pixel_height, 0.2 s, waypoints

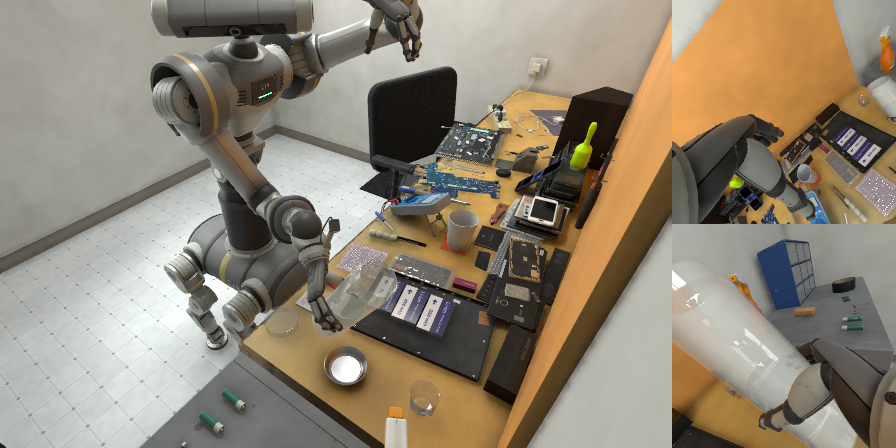R 13 610 516, 75 54 -38, -49 6 -87, 67, tips 11 1 105, 17 83 105, 3 78 105, -11 80 102, -24 83 88. L 103 208 844, 0 100 0, -80 0 60, 81, tips 13 10 103, 18 -89 104, 3 -89 105, -11 -90 102, -24 -88 86. Camera 744, -1 61 79, 100 2 0

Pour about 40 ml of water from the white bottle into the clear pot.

R349313132502511514485t500544493i501484502m501483498r500492501l501497502 L388052536
